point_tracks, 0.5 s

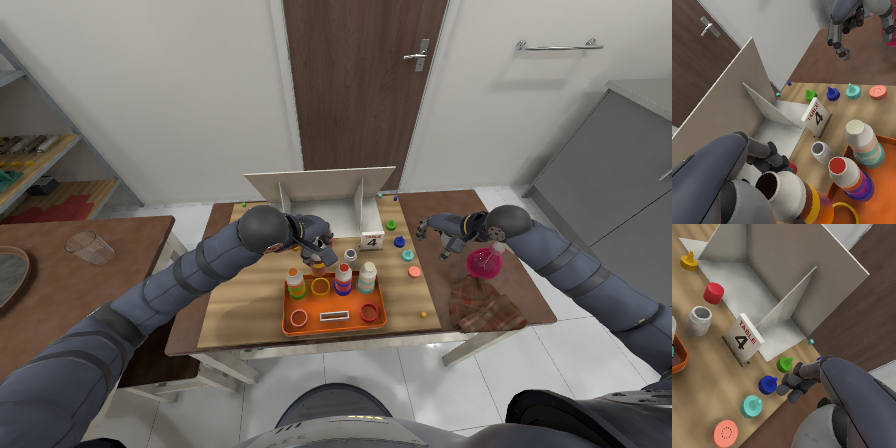R 261 59 665, 0 64 77, -47 -68 56, 60, tips 15 9 124, 24 84 126, 7 84 125, -10 40 66, -21 39 59. L -45 68 573, 0 64 77, -48 67 -56, 37, tips 15 -19 124, 25 -73 125, 6 -71 125, -10 -43 56, -22 -42 51. Base. Camera 702, 0 -64 -77
0: (446.3, 215.5, 0.573)
1: (441.4, 255.9, 0.642)
2: (420.9, 234.3, 0.688)
3: (0.015, 0.009, 0.124)
4: (0.024, 0.084, 0.126)
5: (0.007, 0.084, 0.125)
6: (-0.010, 0.040, 0.066)
7: (-0.021, 0.039, 0.059)
10: (312.0, 218.4, 0.481)
11: (309.3, 261.2, 0.557)
12: (322.1, 243.1, 0.590)
13: (0.015, -0.019, 0.124)
14: (0.025, -0.073, 0.125)
15: (0.006, -0.071, 0.125)
16: (-0.010, -0.043, 0.056)
17: (-0.022, -0.042, 0.051)
base: (0.000, 0.000, 0.000)

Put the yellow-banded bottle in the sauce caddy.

0: (446.5, 215.6, 0.573)
1: (441.6, 256.0, 0.642)
2: (421.1, 234.3, 0.688)
4: (0.024, 0.085, 0.126)
5: (0.006, 0.084, 0.126)
7: (-0.021, 0.039, 0.060)
10: (314.4, 239.7, 0.537)
11: (313.2, 273.6, 0.617)
12: (321.8, 260.8, 0.641)
13: (0.018, -0.040, 0.119)
14: (0.023, -0.062, 0.123)
15: (0.006, -0.062, 0.122)
